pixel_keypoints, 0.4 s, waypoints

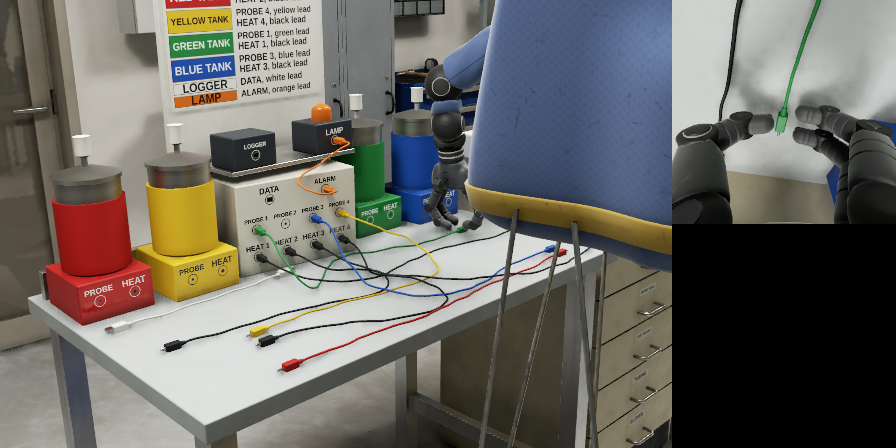R 302 8 1913, 16 91 39, -75 -14 64, 23, tips 0 -23 158, 15 22 160, -15 22 160. Base. Camera 575, -3 -96 -28

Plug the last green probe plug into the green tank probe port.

R616441501629510501614507501t500500500i500500500m500499500
